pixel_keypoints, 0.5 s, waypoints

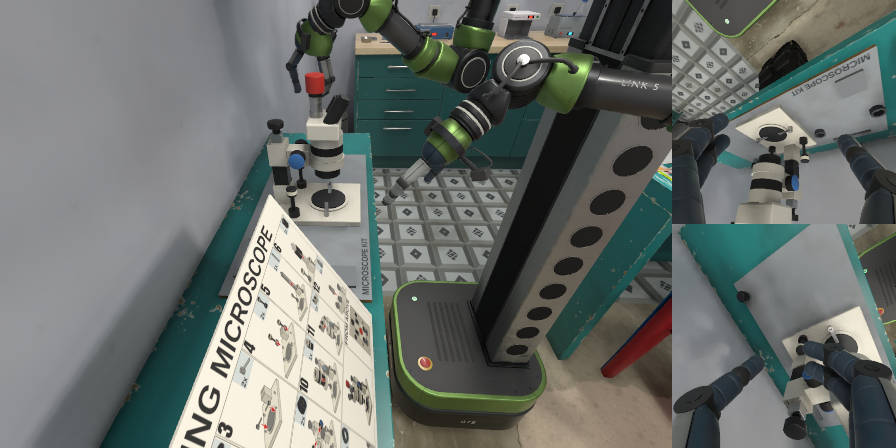R -70 -333 797, -17 71 68, 87 43 -23, 40, tips 0 -29 145, 12 27 146, -12 28 147. L 138 -75 605, -35 48 80, -68 46 -57, 109, tips 0 64 145, 12 -63 147, -12 -63 147. Base. Camera 1279, -2 -79 -62

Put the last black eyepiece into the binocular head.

R441302744437358721454365711t500501500i500500500m500500500 L611375500551462498590420503t500500500i500500500m500500500 B500500500
